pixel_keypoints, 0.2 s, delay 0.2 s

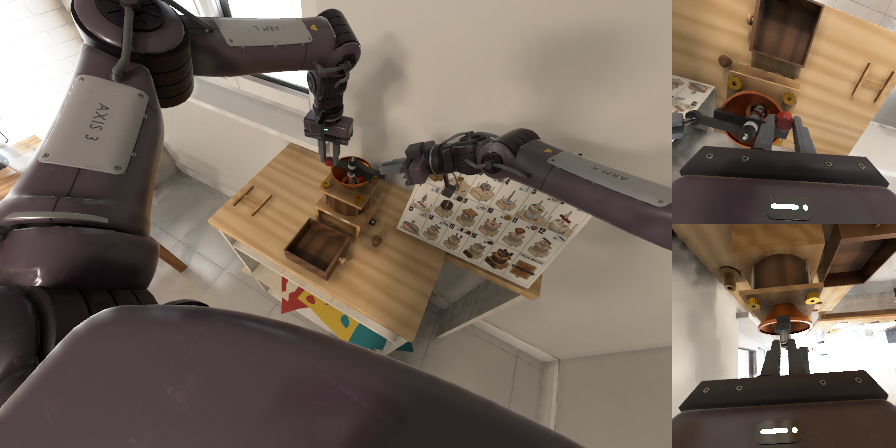R 132 -148 647, -71 -3 70, -50 72 -48, 10. L -18 -179 666, 0 56 83, -94 -27 18, 25. Base. Head 20 56. Camera 714, 0 -55 -83

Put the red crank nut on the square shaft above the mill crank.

R593405499551410499546421499 L520315477510379479522381484 B500500500 E500500
